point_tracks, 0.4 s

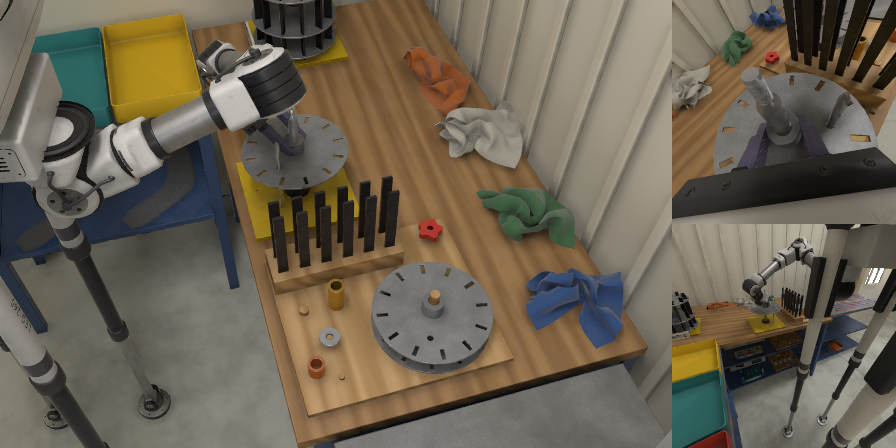R -88 -172 1461, 67 69 26, -49 68 -55, 41. Base. Camera 1987, 0 -64 -77
0: (252.2, 98.3, 1.430)
1: (300.1, 131.9, 1.478)
2: (285.1, 149.7, 1.445)
base: (0.000, 0.000, 0.000)

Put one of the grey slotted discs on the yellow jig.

0: (252.4, 118.4, 1.473)
1: (299.3, 150.5, 1.514)
2: (287.3, 165.4, 1.486)
